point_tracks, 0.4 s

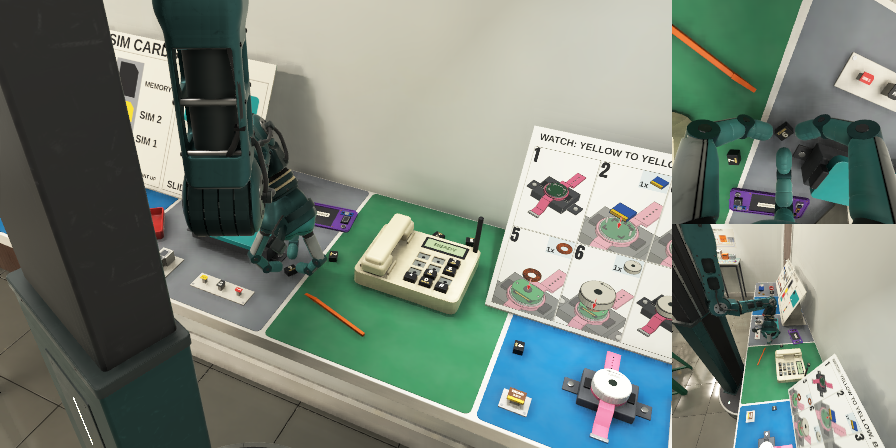R -80 75 1080, 0 79 61, -82 -35 45, 29, tips 0 -23 136, 20 11 137, -19 11 137. Base. Camera 734, 0 -79 -61
0: (286.6, 210.3, 1.007)
1: (300.6, 270.9, 1.069)
2: (278.7, 260.3, 1.091)
3: (0.000, -0.023, 0.136)
4: (0.020, 0.011, 0.137)
5: (-0.019, 0.011, 0.137)
base: (0.000, 0.000, 0.000)

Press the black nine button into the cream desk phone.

0: (286.7, 214.0, 1.015)
1: (300.6, 273.8, 1.077)
2: (278.9, 263.3, 1.099)
3: (0.000, -0.023, 0.137)
4: (0.019, 0.012, 0.137)
